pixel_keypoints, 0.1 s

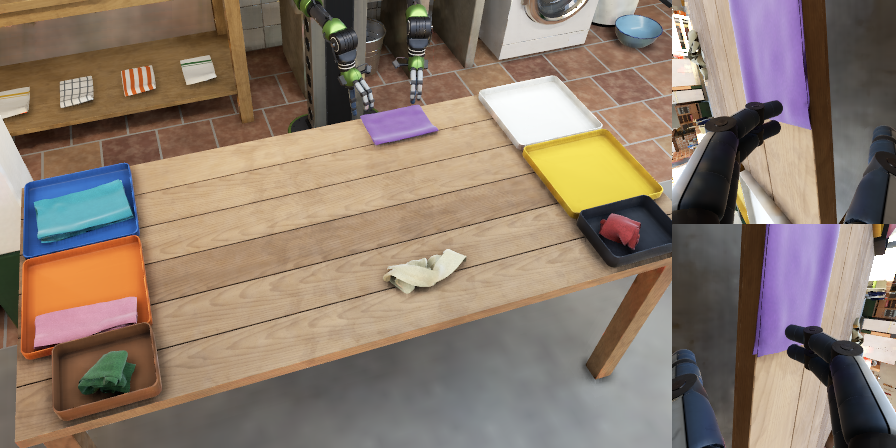R 107 -410 2186, 48 88 5, 37 -15 -91, 90, tips 0 -97 132, 12 10 147, -12 10 147. L 281 -452 2222, -3 100 -5, 3 6 100, 90, tips 0 97 132, 12 -10 147, -12 -10 147. Base. Camera 1393, 0 -67 -74

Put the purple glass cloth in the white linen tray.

R514289503525341500537327504t500500500i500500500m500499500 L579270503577325500580314505t500500500i500501500m500500500 B500500500
